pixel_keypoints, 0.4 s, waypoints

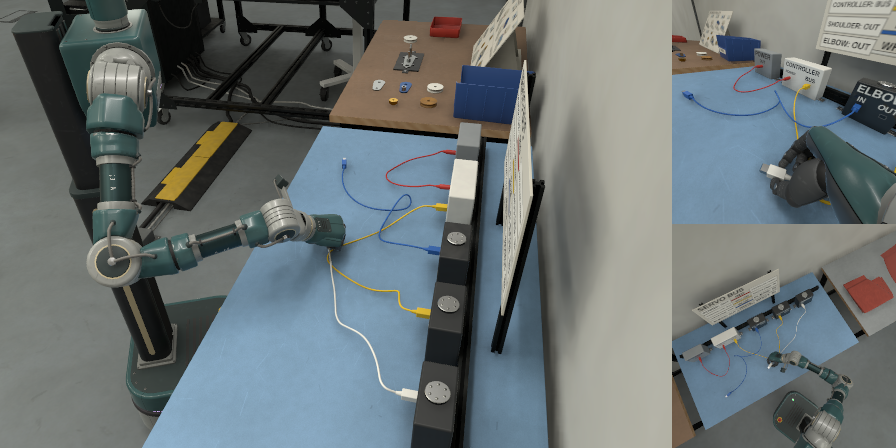R -22 32 1284, -3 37 93, 97 -20 11, 6, tips 17 31 125, 15 61 125, 6 43 74, -10 40 66, -22 39 60. Base. Camera 845, -3 -78 -63

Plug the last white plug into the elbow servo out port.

R491491501486520501493518501t500514496i502487496m500500498r500500498l501500498 B500500499
